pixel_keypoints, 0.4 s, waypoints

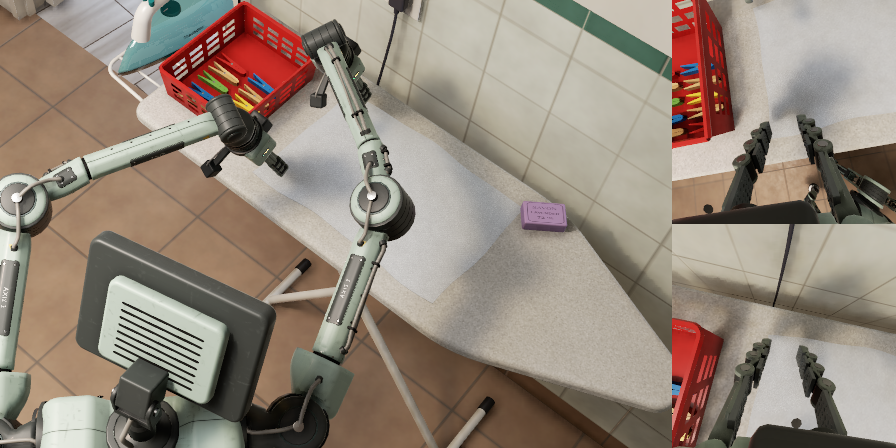R 33 -260 1907, 22 21 95, 77 57 -30, 40. L -121 -116 1803, 21 21 95, 77 56 -30, 40. Camera 2397, 7 -54 -84

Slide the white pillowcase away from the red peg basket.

R503269506 L413380506
